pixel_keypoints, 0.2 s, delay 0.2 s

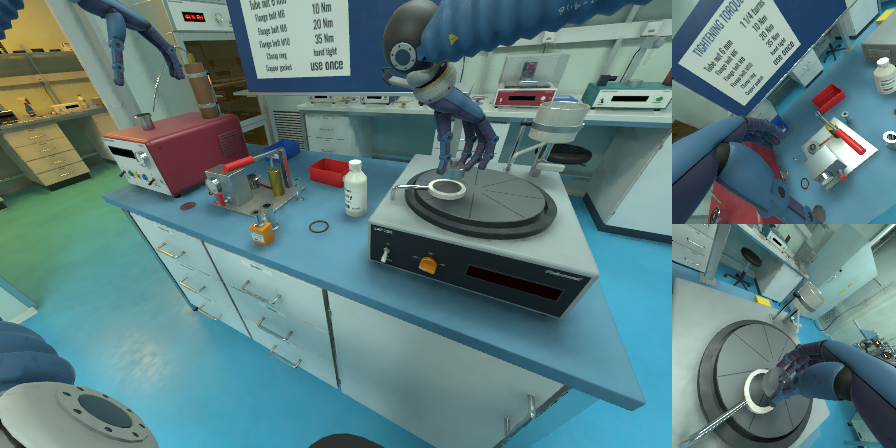R 219 -119 497, 7 81 58, 98 -17 12, 40, tips 10 37 144, 26 92 144, 6 93 143, -11 112 137. L -434 -345 568, 7 81 58, -47 54 -69, 116, tips 15 27 139, 23 -111 142, 6 -111 142, -11 -111 137. Camera 436, -7 -81 -58

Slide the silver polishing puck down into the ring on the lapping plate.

R614332529591426527611421523t506535492i498484499m500481497r500500500 L285178500284285500342274500
